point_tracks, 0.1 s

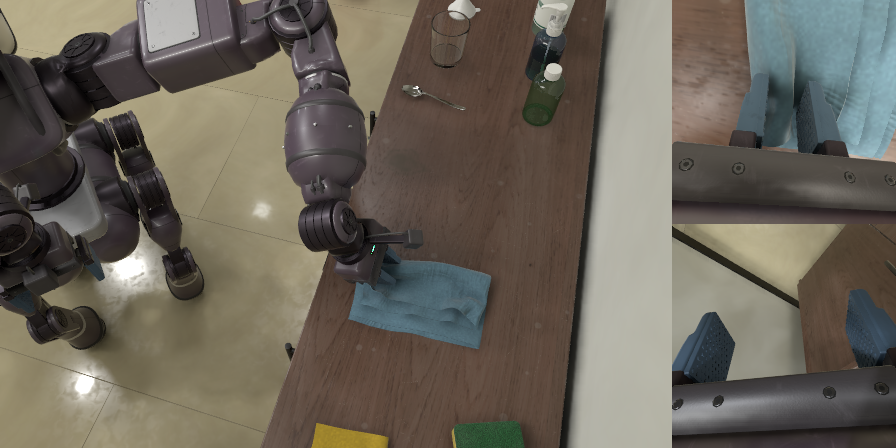R -401 85 832, 5 52 85, 88 -42 20, 94. L 83 75 962, 55 42 72, -28 91 -32, 26. Camera 1691, -5 -52 -85
0: (16.4, 240.9, 0.730)
1: (21.0, 298.8, 0.821)
2: (97.7, 264.3, 0.844)
10: (346.2, 239.2, 0.875)
11: (381.0, 280.7, 0.954)
12: (387.9, 255.1, 0.969)

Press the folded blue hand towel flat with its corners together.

0: (16.7, 241.4, 0.730)
1: (21.3, 299.1, 0.821)
2: (98.0, 264.6, 0.844)
10: (346.1, 241.4, 0.877)
11: (381.3, 280.6, 0.957)
12: (387.3, 258.5, 0.970)
